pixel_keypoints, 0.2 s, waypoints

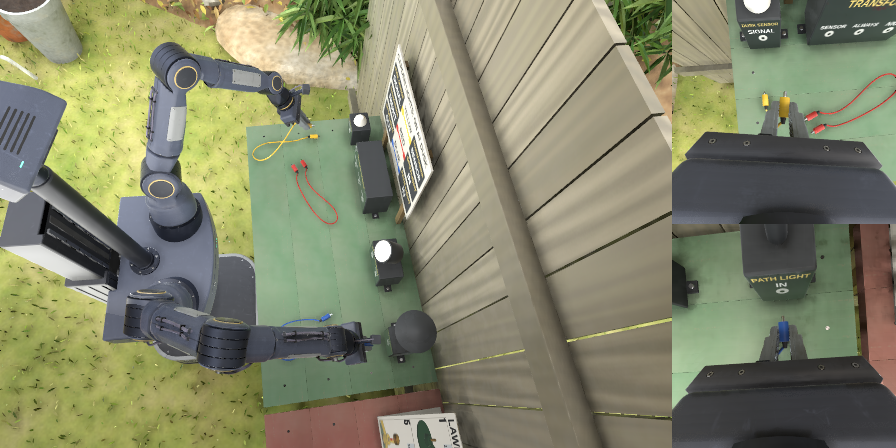R 93 361 1217, 45 28 84, 14 91 -38, 14. L -104 -348 1412, 46 36 82, -3 92 -39, 14. Base. Camera 1315, 5 -39 -92

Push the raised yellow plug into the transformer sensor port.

R516674506532672503534682508 L453320504472355505473348501 B500499500
